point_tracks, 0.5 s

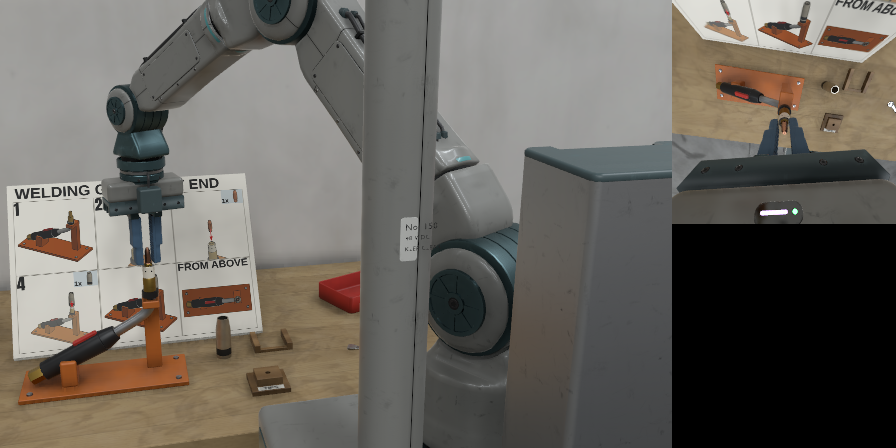R -288 48 1139, -1 96 28, 88 -13 47, 15. Base. Camera 1373, 1 -96 -28
0: (141.2, 177.3, 1.106)
1: (134.7, 255.8, 1.131)
2: (157.4, 252.5, 1.147)
base: (0.000, 0.000, 0.000)

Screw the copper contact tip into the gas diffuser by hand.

0: (141.6, 177.5, 1.106)
1: (145.8, 258.0, 1.123)
2: (147.7, 250.8, 1.156)
